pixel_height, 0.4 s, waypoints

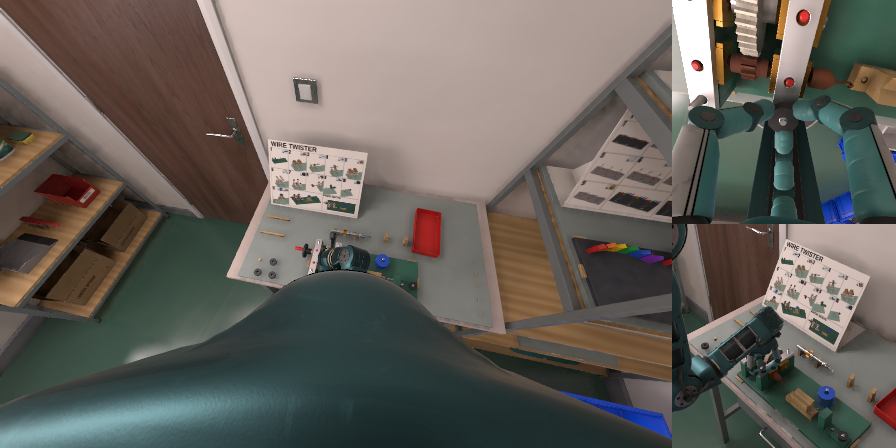R -10 791 250, 0 100 0, 86 0 -51, 21, tips 0 -19 151, 16 9 150, -17 10 151. Base. Camera 912, 0 87 50, 100 0 0

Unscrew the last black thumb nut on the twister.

R332272122499424500503t500532478i463478467m538478467 B500500500
